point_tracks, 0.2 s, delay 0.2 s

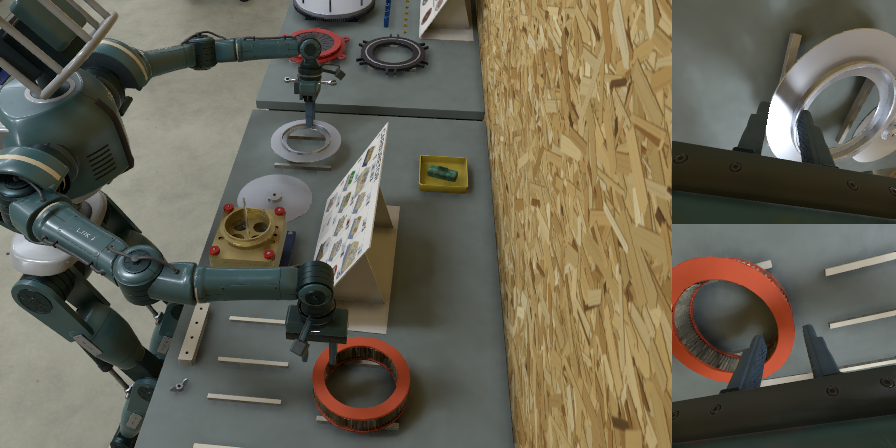R -33 252 1314, 1 73 69, -99 -7 8, 42. L -74 -303 1987, -2 89 45, -10 44 -89, 32. Base. Camera 2019, -1 -73 -68
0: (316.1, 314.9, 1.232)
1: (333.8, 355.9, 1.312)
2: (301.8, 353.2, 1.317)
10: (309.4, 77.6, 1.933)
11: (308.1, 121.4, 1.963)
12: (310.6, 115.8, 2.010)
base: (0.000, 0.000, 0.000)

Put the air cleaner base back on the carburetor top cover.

0: (315.9, 314.9, 1.232)
1: (333.7, 355.9, 1.312)
2: (301.8, 353.2, 1.317)
10: (305.5, 71.2, 1.887)
11: (305.0, 114.4, 1.932)
12: (306.0, 112.3, 1.949)
